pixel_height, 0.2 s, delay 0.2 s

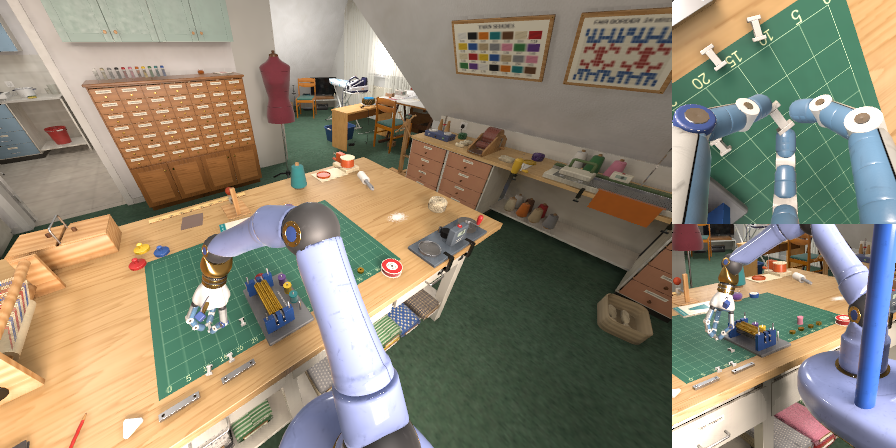R -363 646 389, -29 92 -27, -89 -15 43, 21, tips 0 -20 146, 12 7 143, -18 12 146. Camera 749, 0 60 80, 100 0 0

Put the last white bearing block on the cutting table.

R189350079502500502485t500504498i503501501m503494498
